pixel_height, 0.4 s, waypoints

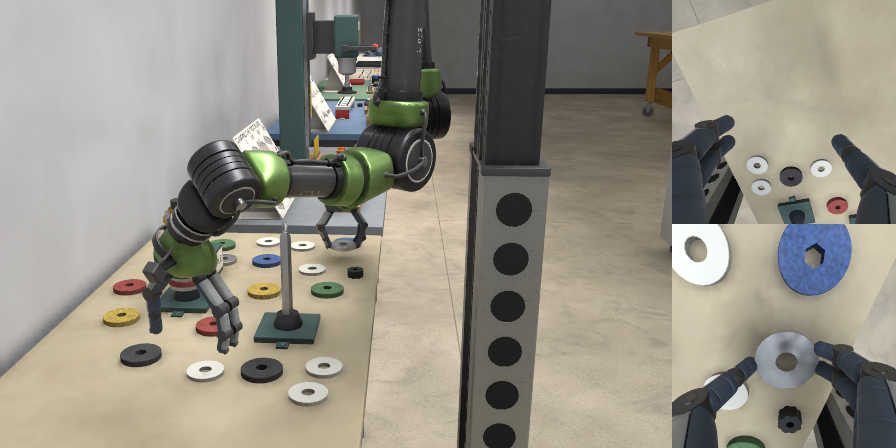R 10 583 1758, 1 100 0, 97 -1 26, 59, tips 0 -37 145, 12 39 146, -12 39 146. L -206 428 901, 0 100 0, -91 0 42, 103, tips 0 61 146, 12 -60 146, -12 -60 146. Base. Camera 631, 0 29 96, 100 1 0

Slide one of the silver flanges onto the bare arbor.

R297202169499468500486t500519496i500482497m500482497 L190330203500500500501t500501500i500500500m500500500 B500500500
